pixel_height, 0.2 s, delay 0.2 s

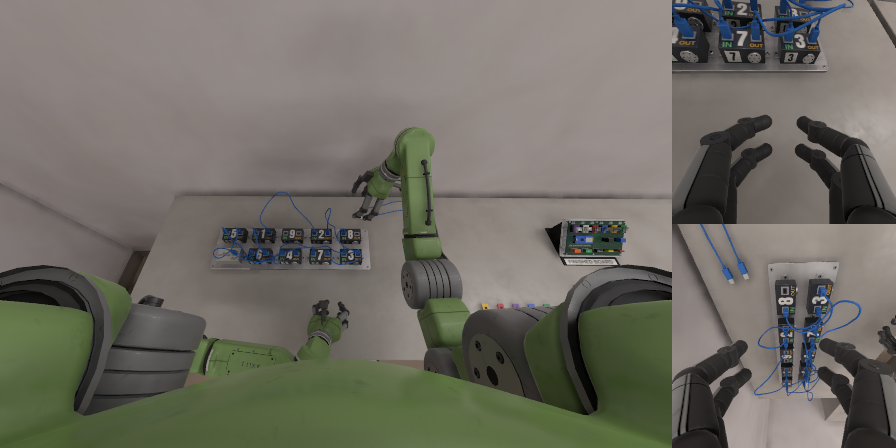R 80 588 414, -39 92 1, -1 0 -100, 80, tips 19 -48 147, 18 48 147, -18 48 147, -18 -48 147. L -6 758 120, 20 77 60, 98 -13 -15, 27, tips 18 21 147, 18 -21 147, -18 -21 147, -18 21 147. Base. Head 0 60. Camera 840, 0 87 50, 100 0 0

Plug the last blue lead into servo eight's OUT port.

R361202249499500501501t500500500i500500500m500500500r500500500 L333307081500500500499t500500500i500500500m500499500r500500500 B506491500 E499500
